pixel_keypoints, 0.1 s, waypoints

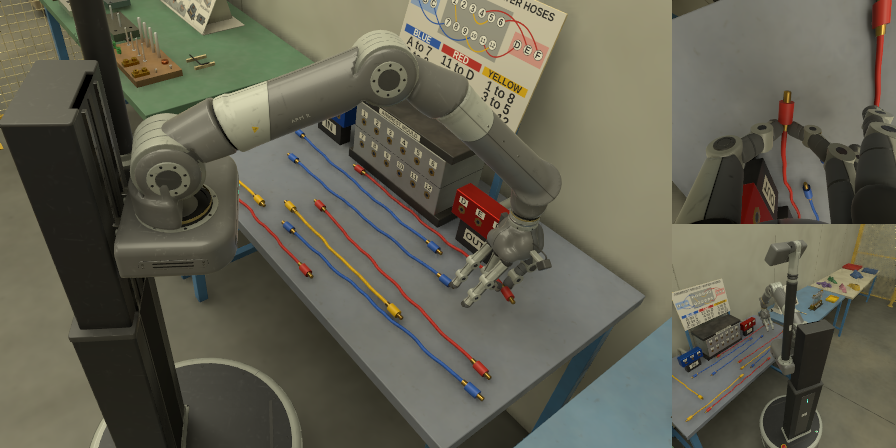R 377 131 1303, -3 77 64, -95 17 -25, 4, tips 0 -13 175, 30 108 170, 0 14 176, -30 106 172. Base. Camera 1026, 5 -74 -67

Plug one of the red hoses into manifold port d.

R669459478659525476652526479t500525487i500496502m500463478r500495502 B500500501
